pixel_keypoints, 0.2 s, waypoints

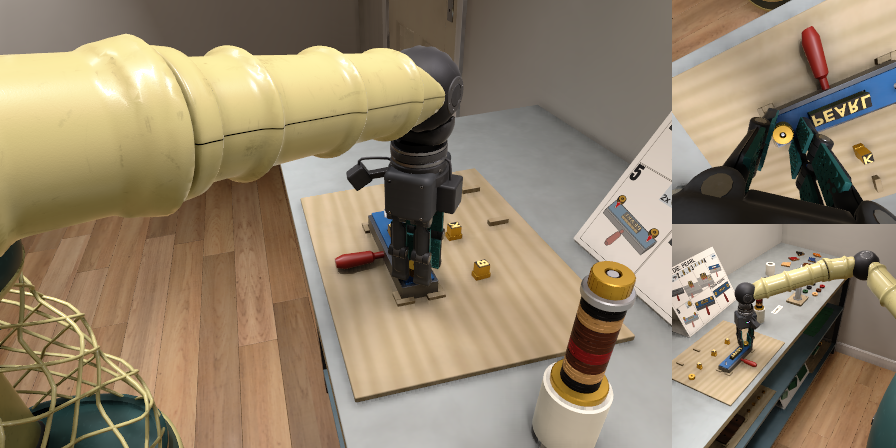R 106 48 640, 8 82 57, 48 -53 70, 27. Camera 468, -8 -82 -57

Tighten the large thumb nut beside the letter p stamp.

R582435501582571495578537504
